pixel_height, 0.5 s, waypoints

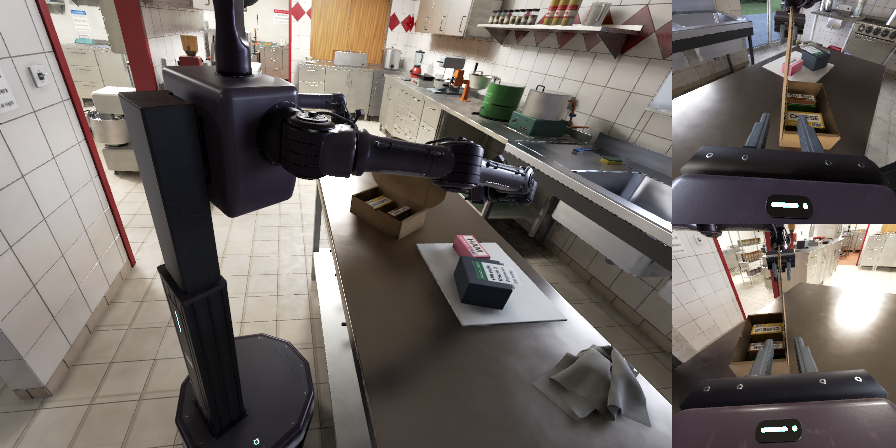R 413 411 916, -65 32 69, 73 0 68, 30. L 177 415 1171, 62 41 -67, -73 0 -68, 39. Base. Camera 604, 5 54 84, 100 -8 0

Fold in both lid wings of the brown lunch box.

R434184175500500500492 L377160172500500500483
